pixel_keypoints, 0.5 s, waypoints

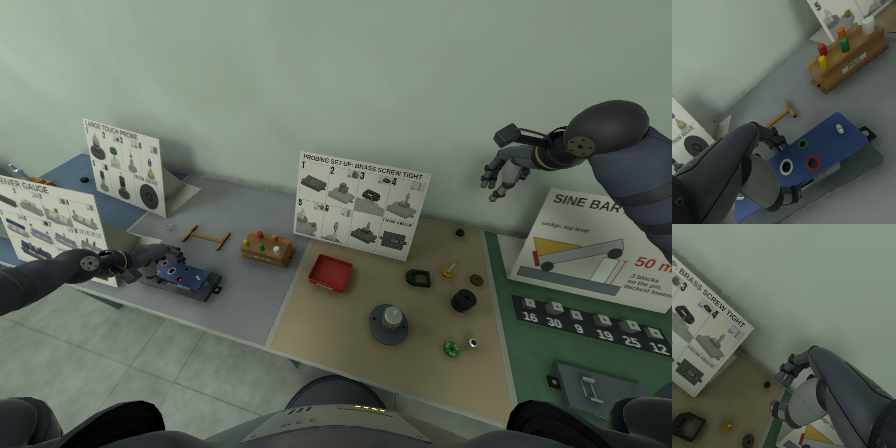R 360 -79 517, 0 65 76, 18 -75 64, 29, tips 15 25 125, 24 69 126, 7 69 125, -10 40 66, -21 39 59. L -499 141 680, 0 65 76, -27 73 -62, 52, tips 15 -13 124, 24 -80 125, 6 -80 126, -10 -43 56, -22 -42 51. Base. Head 0 50. Camera 677, 0 -64 -77

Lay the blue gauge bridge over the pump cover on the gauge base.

R687376500658460496651436504t500499500m500500500r500500500l500500500 L312536504330581511343557497t500485498i500508499m500508499r500500500l500500500 B500500500
